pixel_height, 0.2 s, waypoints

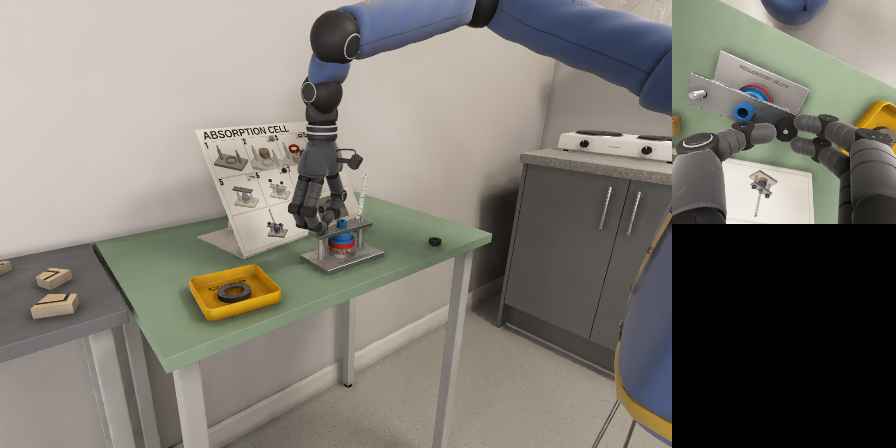R -27 274 776, 0 100 0, -53 0 -85, 18, tips 0 -21 158, 15 21 161, -15 19 161. Base. Camera 359, 0 33 94, 100 -1 0

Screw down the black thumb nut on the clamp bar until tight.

R321226084500552500485t500519489i500480489m500482490 B500500500
